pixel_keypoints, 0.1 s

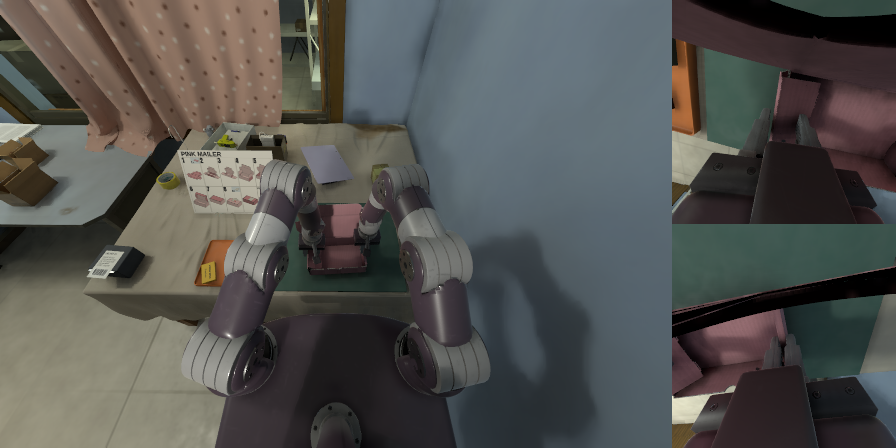R 114 103 913, 0 58 81, 100 -5 4, 9. L -100 115 910, -11 51 85, 99 1 12, 39. Base. Head 0 54. Camera 1623, 0 -58 -81

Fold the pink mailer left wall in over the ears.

R530513505524537504528537504 L478525504481541509469541507 B500500500 E500499
